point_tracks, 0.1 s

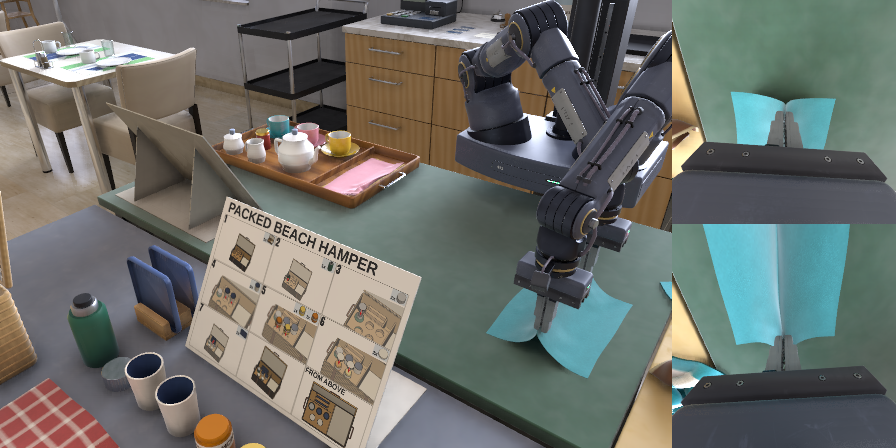R 499 90 1092, 3 86 51, -76 -31 57, 2. L 364 174 958, 3 86 51, -76 -31 57, 2. Base. Camera 711, -3 -86 -51
0: (597.1, 215.9, 1.032)
1: (589.7, 269.8, 1.086)
2: (578.5, 265.9, 1.099)
10: (554.0, 266.1, 0.897)
11: (536.0, 319.6, 0.964)
12: (548.1, 324.8, 0.952)
base: (0.000, 0.000, 0.000)

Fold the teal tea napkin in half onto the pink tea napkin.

0: (599.3, 208.7, 1.022)
1: (591.5, 263.2, 1.077)
2: (581.2, 259.6, 1.089)
10: (556.0, 258.2, 0.888)
11: (538.2, 312.9, 0.955)
12: (549.5, 317.6, 0.944)
